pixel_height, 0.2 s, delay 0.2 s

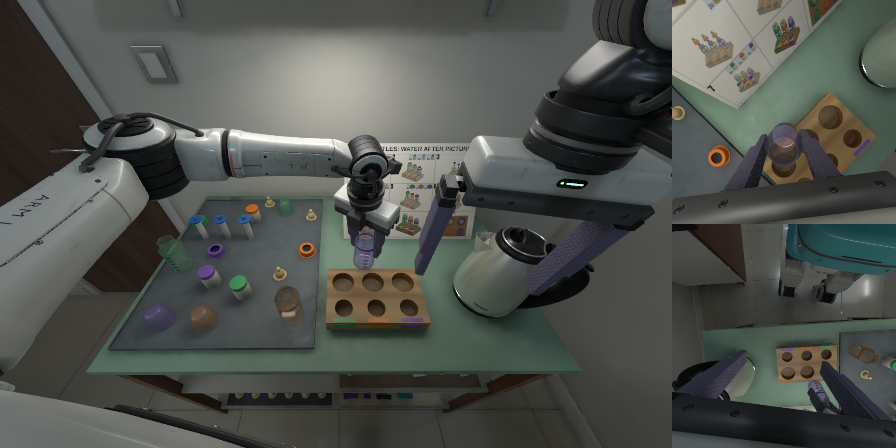R 183 247 166, 0 100 0, -98 0 21, 128. L 76 432 368, 11 99 13, 79 0 -61, 54. Base. Head 12 44. Camera 556, 0 69 72, 100 0 0

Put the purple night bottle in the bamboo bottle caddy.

R476271310500500500500 L399259121500502500497 B500500500 E499500
